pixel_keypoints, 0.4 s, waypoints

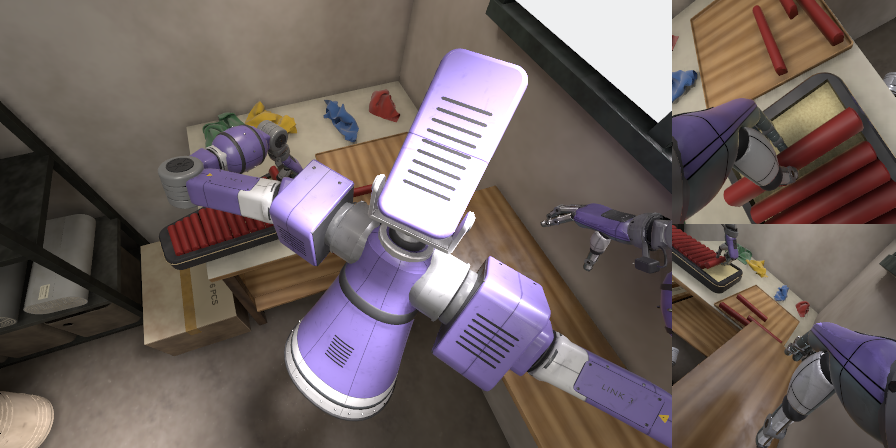R 498 41 712, -1 51 86, -43 -78 46, 96, tips 15 -12 123, 21 106 124, 4 106 125, -13 107 122. L -174 -124 1116, -42 64 64, -78 10 -61, 10, tips 16 -30 124, 15 -65 125, 7 -45 63, -10 -44 55. Base. Camera 1006, 0 -51 -86

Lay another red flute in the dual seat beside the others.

R768482500 L460406508446447511451447505t501491498i501509498r500500500 B500500500
